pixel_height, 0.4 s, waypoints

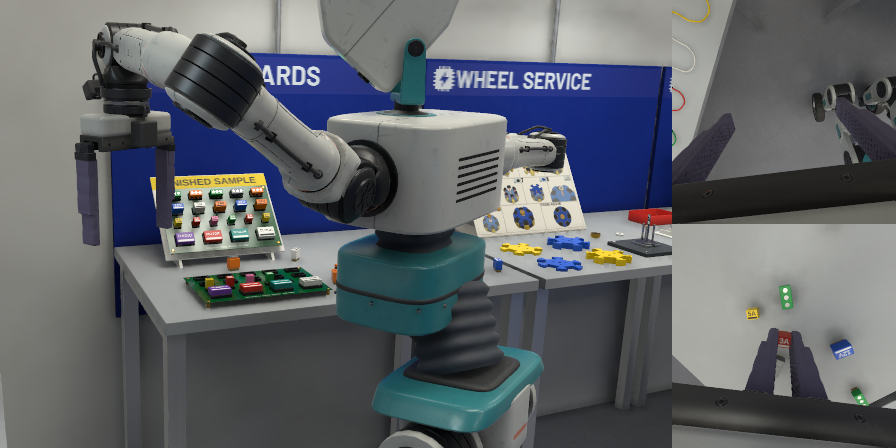R 231 454 1877, 0 100 0, 33 0 95, 15. L -292 260 1084, 0 100 0, 54 0 84, 128. Base. Camera 529, 1 22 98, 100 -3 0

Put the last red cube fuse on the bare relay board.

R377241083500532500485 L129227270 B500500500
